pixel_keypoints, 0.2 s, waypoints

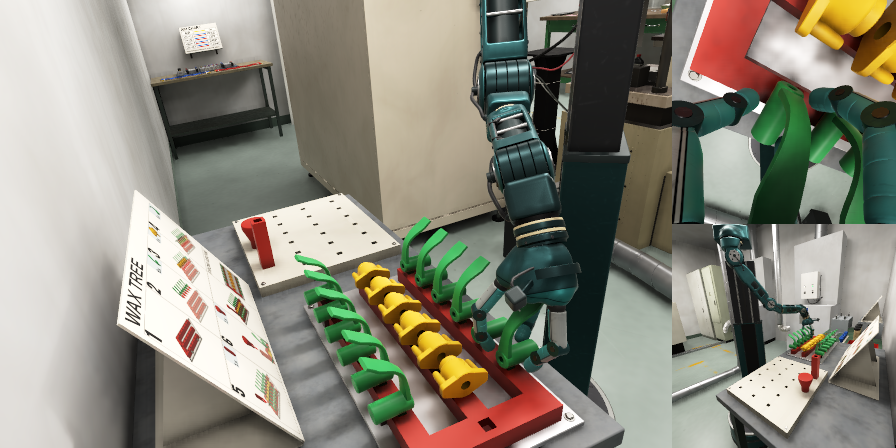R 247 168 617, -9 90 42, -36 -42 83, 49, tips 0 -33 153, 28 16 153, -29 17 153. Base. Camera 1369, -13 -89 -44

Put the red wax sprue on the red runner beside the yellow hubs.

R694552475687689481656644477t500500500i500500500m501500500 B500500500
